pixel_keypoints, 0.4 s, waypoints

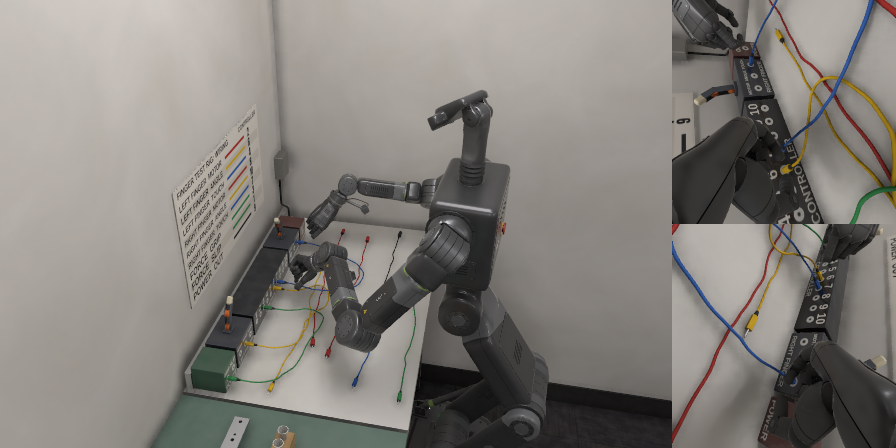R -70 33 2293, -37 52 77, -50 59 -63, 9, tips 17 30 106, 17 64 108, 6 44 74, -10 40 66, -21 39 60. L -135 197 2030, -65 71 26, 9 41 -91, 9, tips 17 -30 106, 18 -64 108, 7 -44 74, -10 -40 66, -21 -39 59. Base. Camera 1296, -1 -85 -53

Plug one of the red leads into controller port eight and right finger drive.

R489482510490505511487509517t500499500i500501500m500500500r500500500l500500500 L487569485466618472460607472t500500500i500500500m500500500r500500500l500500500 B500500500
